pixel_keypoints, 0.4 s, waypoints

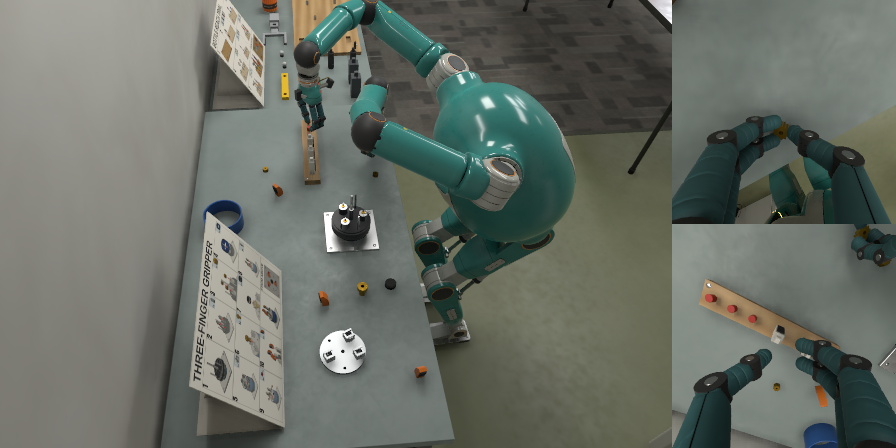R -78 -317 1585, 1 64 77, 57 63 -53, 25, tips 0 -22 146, 12 20 147, -12 20 147. L 115 -240 1647, 0 64 77, 55 -64 54, 5, tips 0 12 144, 12 -11 146, -12 -11 146. Base. Camera 1153, 0 -64 -77

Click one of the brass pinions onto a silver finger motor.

R472299500471343498477352502i500500500m500500500 L525362414524407417521412420t500485492i500513494m500513494 B500500500
